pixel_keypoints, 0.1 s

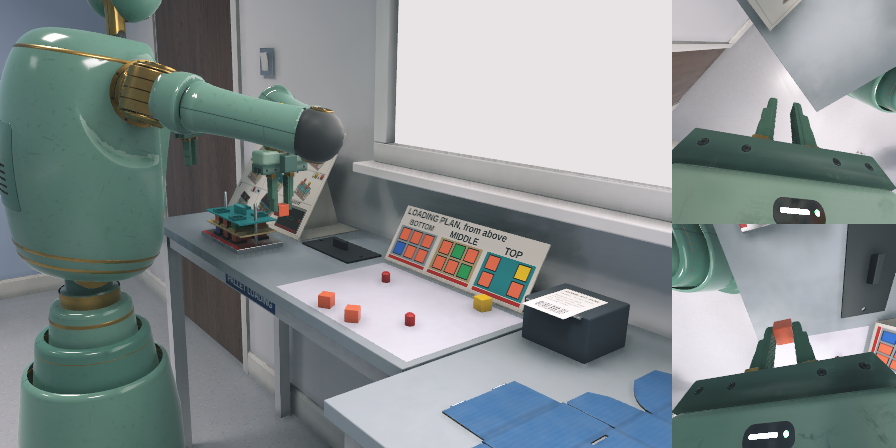R -120 -41 1355, 0 97 24, 80 -14 58, 24. L -431 -187 1858, 1 97 25, -27 25 -93, 20. Base. Camera 441, 0 -97 -25

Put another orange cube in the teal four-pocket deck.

R430384531424465533438462529 L352344500352406500358403500 B500500500
